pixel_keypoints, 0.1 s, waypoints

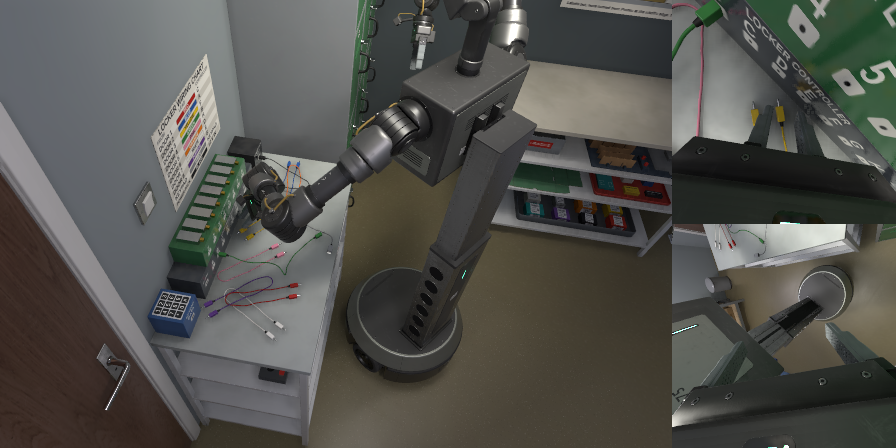R 270 -536 1578, -12 95 29, 1 -30 96, 110. L -326 -12 1654, -55 58 60, -36 -81 46, 31. Base. Camera 1348, 5 -63 -77

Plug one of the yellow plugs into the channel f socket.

R584206500 L425472524407494519411510519 B500500500
